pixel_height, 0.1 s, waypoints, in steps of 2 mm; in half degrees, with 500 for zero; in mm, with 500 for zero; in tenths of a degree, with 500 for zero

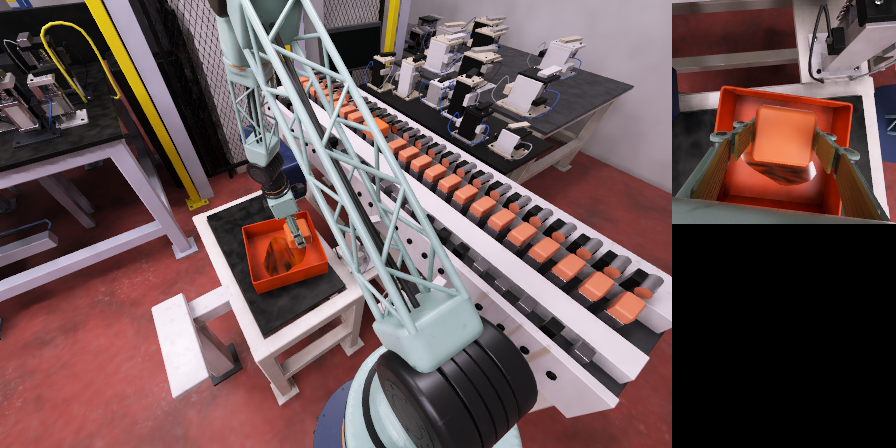R -150 843 693, 17 98 5, 34 -1 -94, 99. Base. Camera 1582, 0 75 66, 100 0 0

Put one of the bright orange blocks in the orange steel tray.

R297238348501500500490 B500500500
